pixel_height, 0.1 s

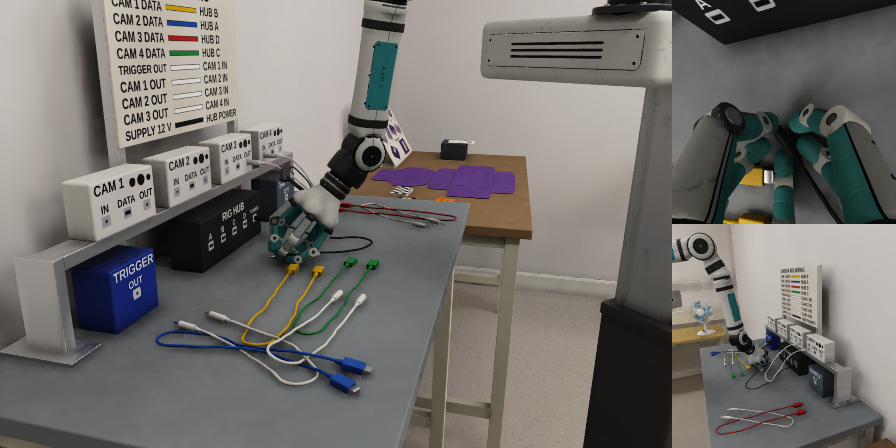R -104 378 1072, -63 76 -16, 74 65 18, 24, tips 0 -21 146, 20 -6 147, 12 16 147, -12 16 146, -20 -6 146. Base. Camera 401, 0 29 96, 100 0 0

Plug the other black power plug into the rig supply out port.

R282251023500500500501t500501500i499500500m499500500r500501500l500500500 B500500500
